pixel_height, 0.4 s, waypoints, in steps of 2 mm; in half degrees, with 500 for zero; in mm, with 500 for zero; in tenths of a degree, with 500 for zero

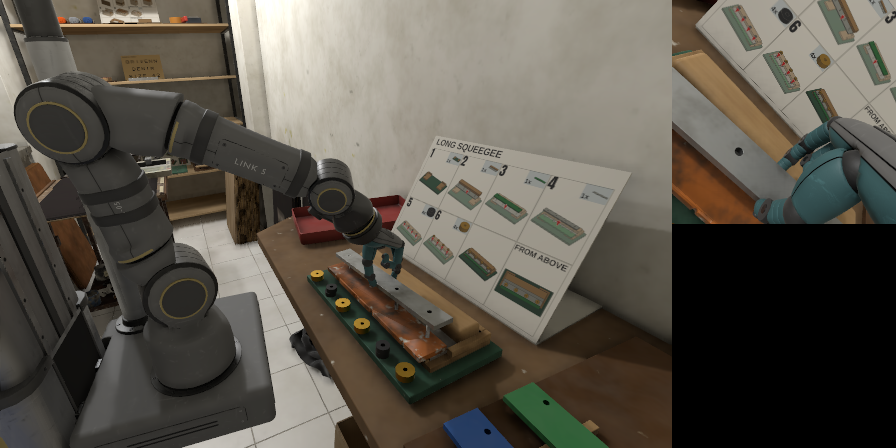R 68 345 535, -3 100 -1, 89 3 46, 18, tips 12 19 104, 13 62 105, 5 38 53. Base. Camera 1280, -2 40 91, 100 5 0

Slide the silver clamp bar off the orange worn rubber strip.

R382272473500500500485t501516496i501485496m500500500 B500500500
